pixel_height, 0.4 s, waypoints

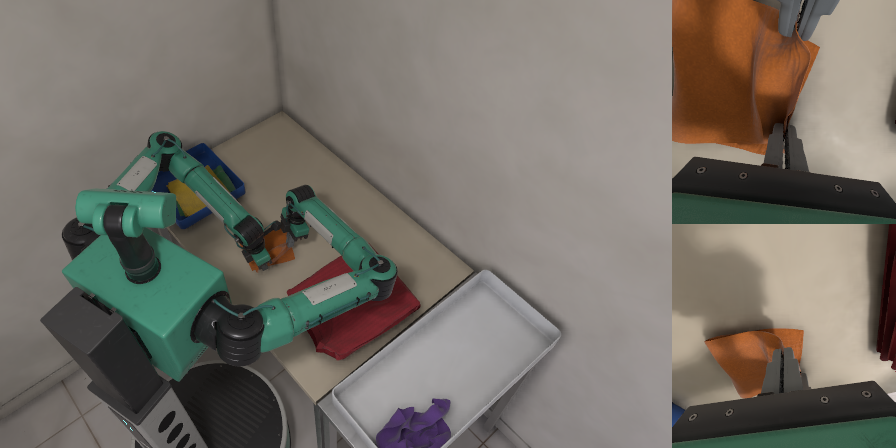R -155 1484 1078, -22 97 -9, 46 2 -89, 2. L -242 1526 1016, 11 99 6, 50 0 -86, 4. Base. Camera 1543, 0 79 61, 100 0 0

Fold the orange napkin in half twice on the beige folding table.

R289241059501500500499 L262264016500500500497 B500500500
